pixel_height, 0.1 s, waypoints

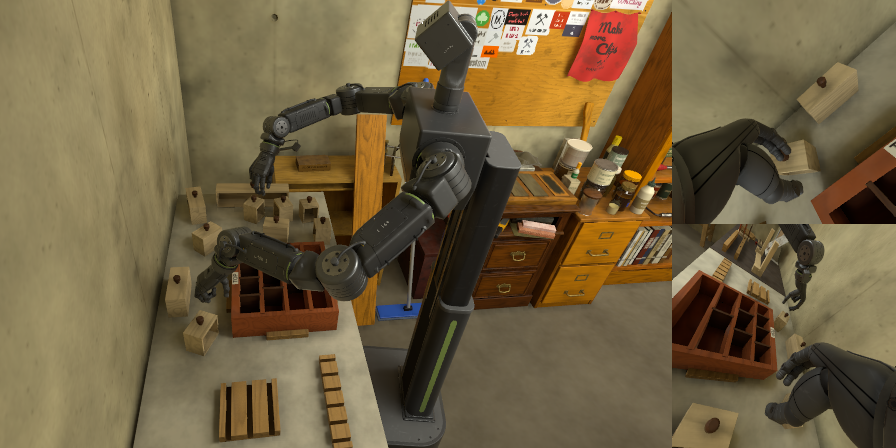R -157 837 1246, 0 100 0, -38 -1 -92, 30, tips 13 18 105, 20 61 105, 5 61 105, -8 34 55, -18 33 50. L -235 914 842, 20 98 4, 96 -21 18, 34, tips 12 -16 105, 20 -63 105, 5 -63 105, -8 -34 56, -18 -33 50. Base. Camera 1068, 5 61 79, 100 -9 0

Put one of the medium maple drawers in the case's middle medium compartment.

R264188230500500500501t500499500m501500500r500500499l500500500 L200303150494469518501t500500500r500500499l500500500 B500500500
